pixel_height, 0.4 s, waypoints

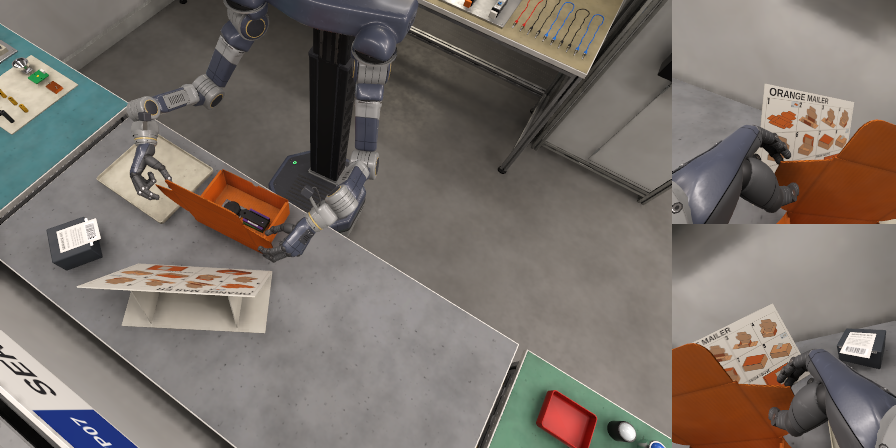R -447 984 565, 63 53 -57, -68 0 -74, 35, tips 15 21 125, 23 71 126, 6 72 126, -10 40 66, -22 39 59. L -137 984 412, -83 53 16, 18 0 98, 35, tips 15 -22 125, 23 -72 126, 6 -71 125, -10 -40 66, -22 -39 60. Base. Camera 1183, 5 90 43, 100 -5 0

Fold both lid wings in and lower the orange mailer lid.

R162189199500500500480t500510500i500489500m500489500r500500500l500500500 L266240199500500500482t500491500i500512500m500509500r500501500l500499499 B500500500
